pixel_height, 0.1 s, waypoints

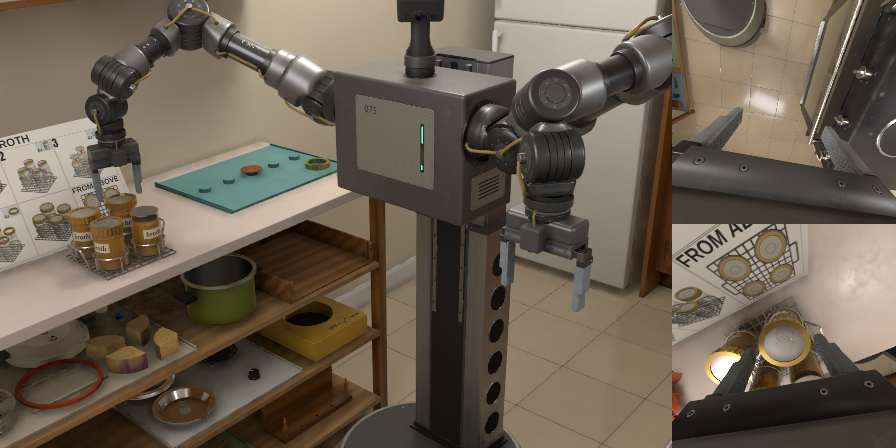R -540 667 1798, 0 100 0, 85 0 53, 82. L 287 573 1069, 0 100 0, 70 0 -71, 110. Base. Camera 801, -1 39 92, 100 4 0

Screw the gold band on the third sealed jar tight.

R118191133500419500475 L541288228 B501500500
